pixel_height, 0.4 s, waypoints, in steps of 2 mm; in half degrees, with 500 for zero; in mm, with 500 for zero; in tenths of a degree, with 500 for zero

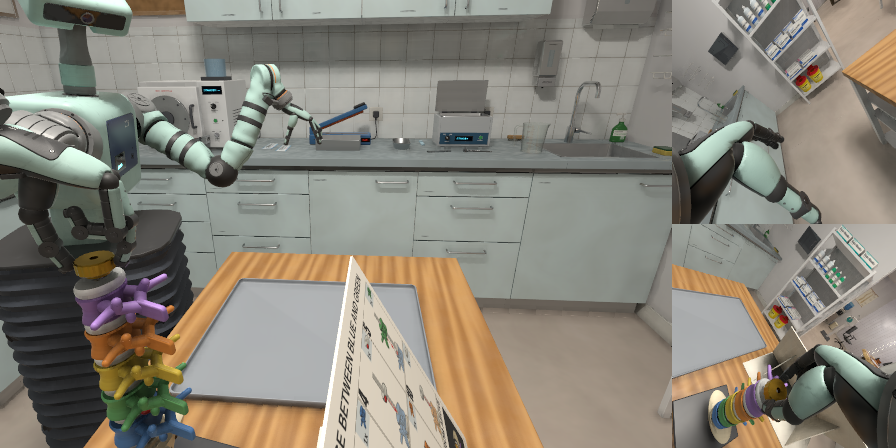R -205 143 288, 0 100 0, 97 0 26, 18, tips 14 19 104, 12 60 105, 5 38 58. L -101 196 1156, 0 100 0, -98 0 -19, 81, tips 13 10 103, 18 -89 104, 3 -90 105. Base. Camera 1305, 0 37 93, 100 1 0

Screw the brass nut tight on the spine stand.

R092256581500500500495t482505500i518495500m500500499 L302141554500500500500 B501501500
